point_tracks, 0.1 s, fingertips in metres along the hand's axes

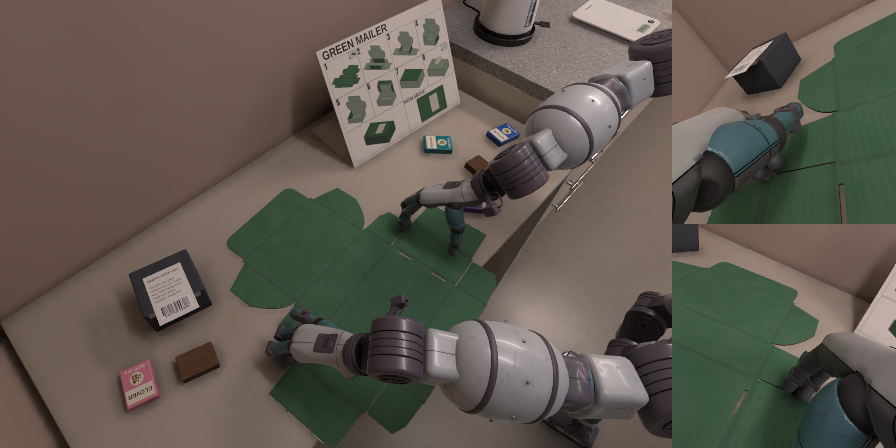R 209 27 972, -10 76 64, -80 -45 40, 101, tips 21 -3 153, 30 119 154, 7 118 155. L -42 266 835, -11 57 81, 96 26 -6, 0, tips 83 -118 99, 33 -100 130, 7 -105 137. Base. Camera 1628, 0 -59 -81
0: (441.6, 192.4, 0.895)
1: (451.8, 247.8, 0.948)
2: (404.4, 223.0, 0.996)
3 thumb: (0.021, -0.003, 0.153)
4 index: (0.030, 0.119, 0.154)
5 middle: (0.007, 0.118, 0.155)
10: (318.0, 338.3, 0.737)
11: (318.4, 361.5, 0.834)
12: (308.5, 358.7, 0.835)
13 thumb: (0.083, -0.118, 0.099)
14 index: (0.033, -0.100, 0.130)
15 middle: (0.007, -0.105, 0.137)
base: (0.000, 0.000, 0.000)

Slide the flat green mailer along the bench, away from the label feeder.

0: (451.6, 202.1, 0.886)
1: (460.9, 258.0, 0.937)
2: (414.7, 231.8, 0.989)
5 middle: (0.006, 0.115, 0.156)
10: (319.1, 348.3, 0.733)
11: (320.5, 370.5, 0.830)
12: (310.7, 367.0, 0.832)
13 thumb: (0.084, -0.118, 0.099)
15 middle: (0.006, -0.104, 0.139)
